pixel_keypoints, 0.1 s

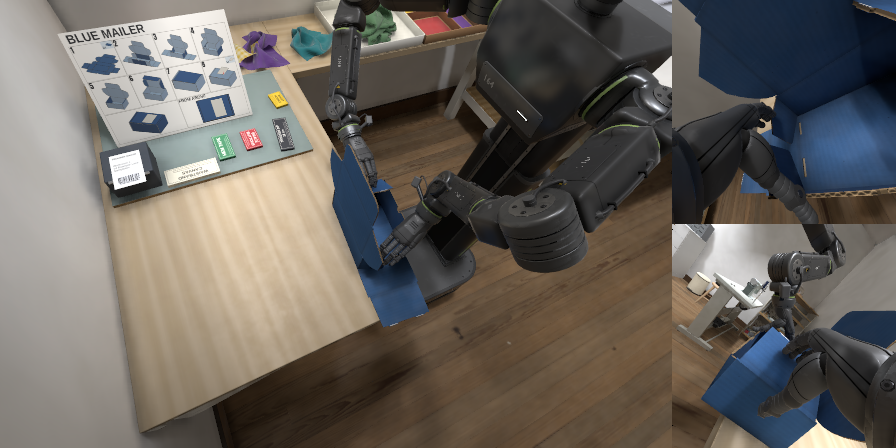R 84 -126 899, 12 84 53, 37 45 -81, 73, tips 12 -3 105, 18 81 105, 4 83 105, -11 82 103, -24 82 89. L 156 52 848, -13 51 85, 75 -52 42, 81, tips 13 29 91, 17 -106 92, 4 -108 93, -10 -105 93, -25 -101 75. Base. Camera 1597, 9 -48 -87

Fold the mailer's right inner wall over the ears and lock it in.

R525368500521423504537441496t500500500i500501501m500502500r500500500l501500501 L573494497569515497544546494t500496503i501500500m499500500r500500500l500500500 B500500500
